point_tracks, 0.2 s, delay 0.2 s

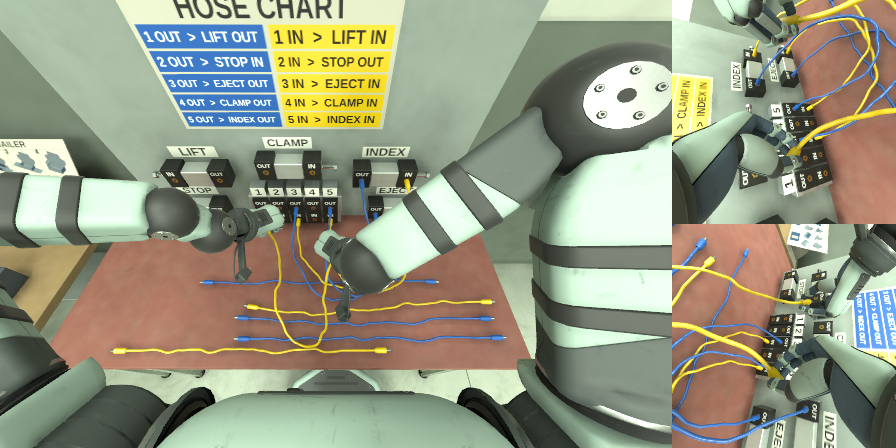R 4 66 546, 27 20 94, -82 -47 34, 9, tips 12 29 104, 20 51 105, 5 50 105, -8 36 47. L -161 13 580, -29 21 93, -80 48 -36, 8, tips 13 -26 105, 21 -47 106, 5 -47 106, -8 -36 46. Base. Head 0 54. Camera 1547, 0 -58 -81
0: (318.9, 246.3, 0.434)
1: (341.9, 255.5, 0.542)
2: (331.6, 249.0, 0.551)
3: (0.012, 0.029, 0.104)
4: (0.020, 0.051, 0.105)
5: (0.005, 0.050, 0.105)
6: (-0.008, 0.036, 0.047)
10: (269.8, 216.6, 0.468)
11: (262.6, 231.1, 0.575)
12: (273.1, 225.5, 0.585)
13: (0.013, -0.026, 0.105)
14: (0.021, -0.047, 0.106)
15: (0.005, -0.047, 0.106)
16: (-0.008, -0.036, 0.046)
base: (0.000, 0.000, 0.000)
head: (0.002, 0.947)

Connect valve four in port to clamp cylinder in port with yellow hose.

0: (314.4, 232.9, 0.434)
1: (333.8, 242.2, 0.547)
2: (326.0, 238.8, 0.552)
3: (0.014, 0.044, 0.099)
4: (0.019, 0.045, 0.103)
5: (0.004, 0.041, 0.101)
10: (280.2, 225.6, 0.501)
11: (275.9, 235.6, 0.613)
12: (283.4, 232.5, 0.619)
13: (0.015, -0.045, 0.099)
14: (0.018, -0.037, 0.102)
15: (0.004, -0.039, 0.102)
16: (-0.008, -0.035, 0.047)
